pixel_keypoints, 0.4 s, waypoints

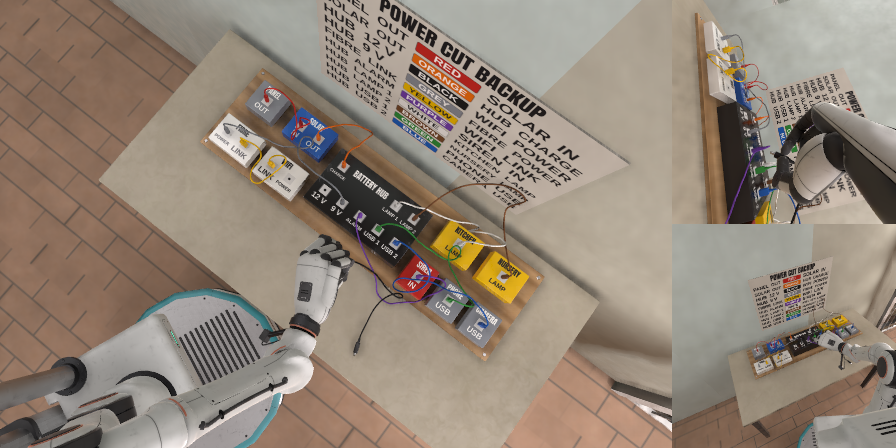R 16 74 1096, 59 -31 75, -17 -95 -27, 0, tips 25 52 155, 26 78 157, 9 64 89, -15 61 80, -32 60 72. Base. Camera 1277, 0 -15 -99

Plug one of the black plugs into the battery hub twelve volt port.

R460541512498518500496507502t500507497i501494497m500500501r500500500l501500500 B500500500
